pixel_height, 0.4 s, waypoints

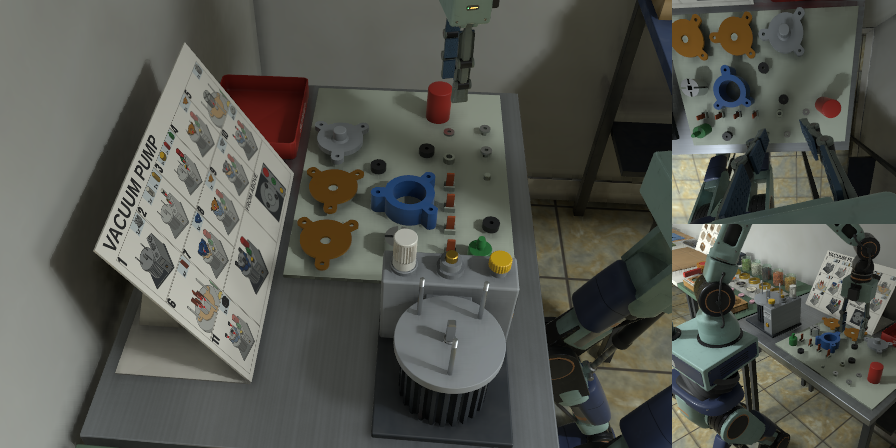R 176 699 979, 0 100 -1, -13 1 99, 56. Base. Camera 873, -2 73 69, 100 2 0

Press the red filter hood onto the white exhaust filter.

R445059146501522500501 B500500500
